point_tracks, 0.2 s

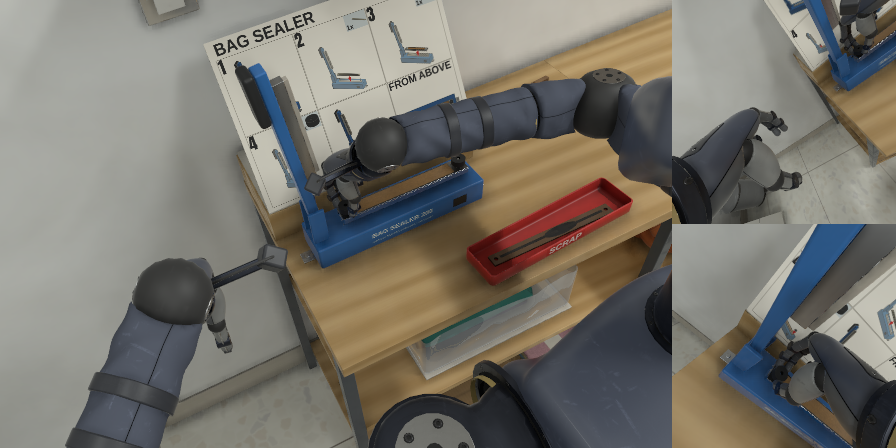R 17 -33 996, 12 66 74, -53 -59 61, 19, tips 14 30 124, 24 64 125, 6 63 125, -10 41 59, -21 39 54. L -156 123 760, 12 66 74, 41 65 -64, 70, tips 15 -5 124, 24 -89 125, 7 -89 125, -10 -40 66, -21 -39 60. Base. Camera 810, -12 -66 -74
0: (336.9, 150.9, 0.907)
1: (351.4, 210.2, 0.984)
2: (339.0, 197.4, 1.008)
3: (0.014, 0.030, 0.124)
4: (0.024, 0.064, 0.125)
5: (0.006, 0.063, 0.125)
6: (-0.010, 0.041, 0.059)
7: (-0.021, 0.039, 0.054)
10: (186.5, 261.2, 0.671)
11: (225.1, 344.2, 0.731)
12: (206.3, 292.5, 0.789)
13: (0.015, -0.005, 0.124)
14: (0.024, -0.089, 0.125)
15: (0.007, -0.089, 0.125)
16: (-0.010, -0.040, 0.066)
17: (-0.021, -0.039, 0.060)
base: (0.000, 0.000, 0.000)

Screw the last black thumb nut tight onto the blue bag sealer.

0: (336.1, 150.9, 0.907)
1: (345.9, 208.6, 0.988)
2: (343.3, 198.8, 1.004)
3: (0.015, 0.033, 0.123)
4: (0.023, 0.063, 0.125)
5: (0.006, 0.063, 0.124)
6: (-0.010, 0.040, 0.059)
7: (-0.021, 0.039, 0.053)
10: (186.3, 261.3, 0.671)
11: (225.0, 344.2, 0.732)
12: (206.1, 292.4, 0.789)
14: (0.024, -0.088, 0.125)
17: (-0.021, -0.039, 0.059)
